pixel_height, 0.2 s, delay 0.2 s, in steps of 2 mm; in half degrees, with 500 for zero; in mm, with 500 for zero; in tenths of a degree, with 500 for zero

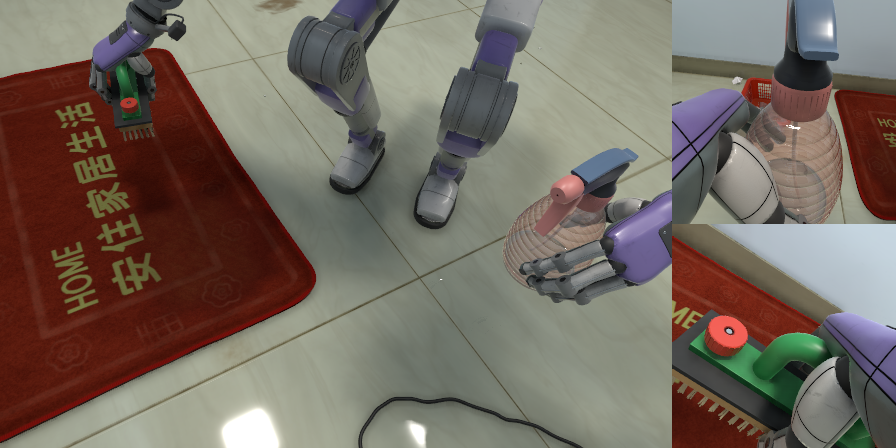R -331 573 723, 0 100 0, -94 0 -35, 46, tips 14 11 124, 20 72 125, 4 72 125, -12 72 122. L 282 409 312, -45 79 41, 65 -2 76, 81, tips 15 -1 124, 20 -96 125, 4 -97 125, -12 -91 122. Base. Camera 775, 7 78 62, 100 -9 0

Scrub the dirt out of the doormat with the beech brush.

R134105098500499500485t504544488i500475492m500487495r500492498 L553244183500500500485t503456493i499530500m500515499r501503500 B500500500
